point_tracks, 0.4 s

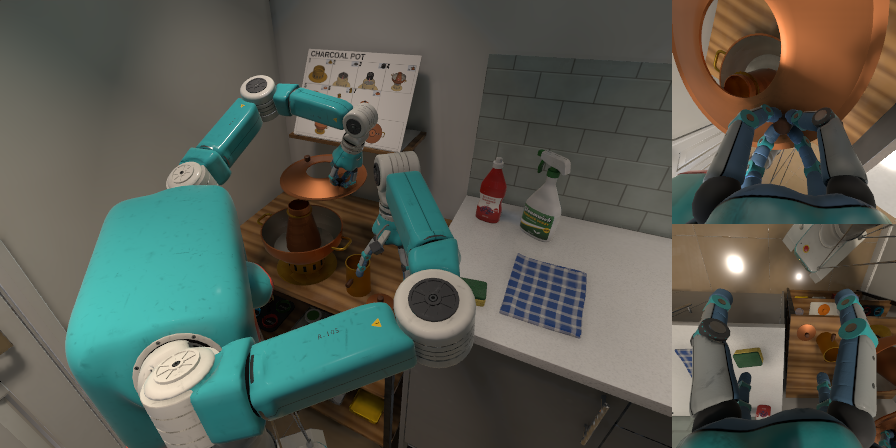R 118 83 802, 6 81 58, -29 -54 79, 126, tips 0 -73 123, 72 0 123, 0 72 123, -72 0 123. L 11 -125 1114, -23 60 76, 74 -41 54, 12, tips 0 12 121, 13 0 123, 0 -14 123, -14 0 121. Base. Camera 882, -6 -81 -58
0: (393.9, 215.0, 0.732)
1: (407.4, 286.6, 0.744)
2: (378.8, 242.4, 0.859)
3: (0.000, -0.073, 0.123)
4: (0.072, 0.000, 0.123)
5: (0.000, 0.072, 0.123)
6: (-0.072, 0.000, 0.123)
10: (349.7, 148.1, 1.022)
11: (343.0, 177.5, 1.122)
12: (334.9, 181.3, 1.105)
13: (0.000, 0.012, 0.121)
14: (0.013, 0.000, 0.123)
15: (0.000, -0.014, 0.123)
16: (-0.014, 0.000, 0.121)
base: (0.000, 0.000, 0.000)

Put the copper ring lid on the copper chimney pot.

0: (393.8, 215.4, 0.732)
1: (407.3, 287.0, 0.744)
2: (378.8, 242.7, 0.859)
10: (341.2, 153.6, 1.029)
11: (330.1, 184.8, 1.119)
12: (326.5, 187.8, 1.105)
13: (0.000, -0.017, 0.097)
14: (-0.029, -0.001, 0.070)
15: (0.001, 0.029, 0.079)
16: (0.025, -0.002, 0.090)
